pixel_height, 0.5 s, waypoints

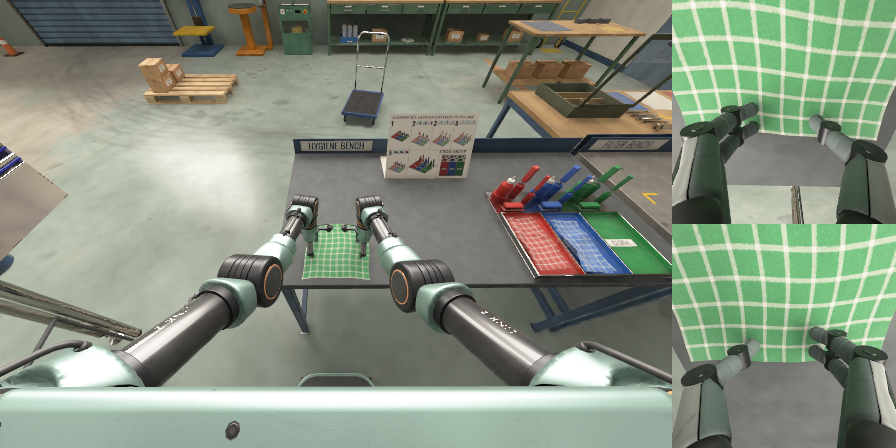R 98 752 468, -1 100 0, 1 0 100, 55, tips 0 -36 145, 12 35 146, -12 36 146. L -92 753 470, 1 100 0, -1 0 -100, 56, tips 0 37 145, 12 -36 147, -12 -36 146. Base. Head 0 52. Camera 775, 0 79 61, 100 0 0

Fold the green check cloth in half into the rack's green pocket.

R360247019500500500501t500499500i500501500m500501500 L312246020500500500501t500500500i500500500m500500500 B500500500 E500501
